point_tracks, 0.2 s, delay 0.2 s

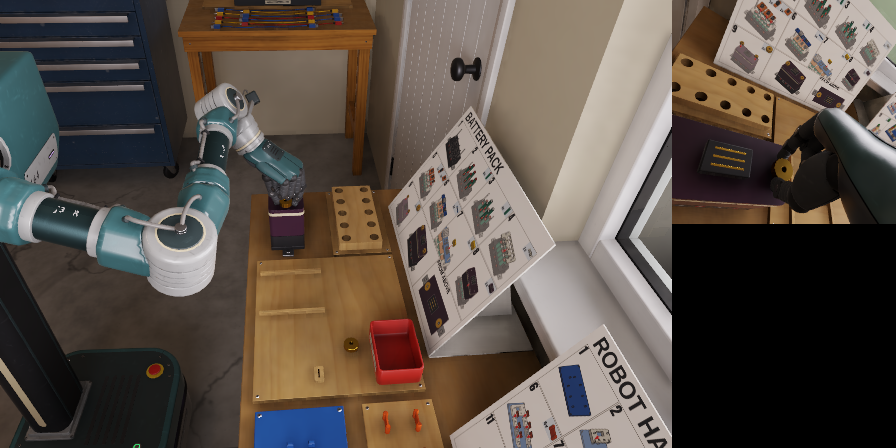R -101 -51 1036, 0 76 65, 97 16 -18, 10, tips 11 30 124, 16 64 125, 7 45 62, -10 43 56, -22 42 51. Camera 758, 2 -76 -65
0: (281.2, 146.9, 0.958)
1: (278.2, 196.7, 1.039)
2: (292.2, 198.9, 1.033)
3: (0.011, 0.030, 0.124)
4: (0.016, 0.064, 0.125)
5: (0.007, 0.045, 0.062)
6: (-0.010, 0.043, 0.056)
7: (-0.022, 0.042, 0.051)

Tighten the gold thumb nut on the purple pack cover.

0: (280.7, 147.8, 0.958)
1: (280.6, 197.4, 1.039)
2: (289.2, 200.1, 1.032)
3: (0.019, 0.043, 0.121)
4: (0.017, 0.052, 0.121)
5: (0.007, 0.045, 0.063)
7: (-0.021, 0.042, 0.051)
